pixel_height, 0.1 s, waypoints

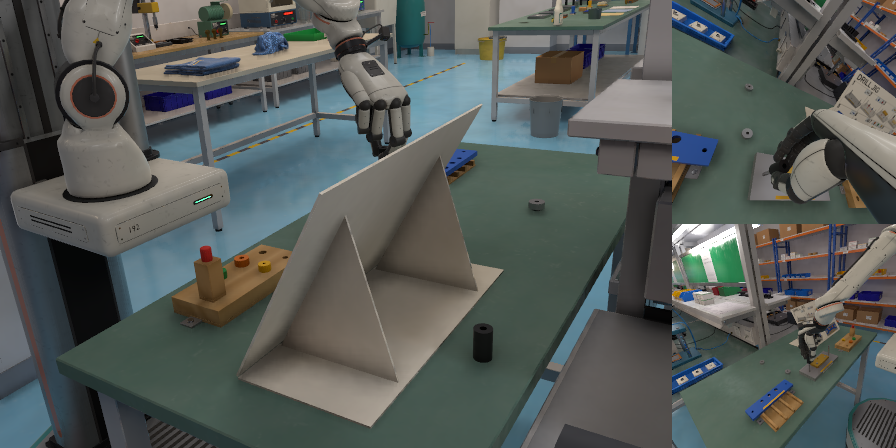R 73 348 1240, -5 100 8, 56 10 -82, 14, tips 21 47 176, 33 83 177, 8 82 177, -14 61 79, -31 59 72. Base. Camera 465, -3 37 93, 100 7 0

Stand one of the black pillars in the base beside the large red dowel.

R383157101501500500486t501510497i499495498m500494497r500500500l501499501 B500499500
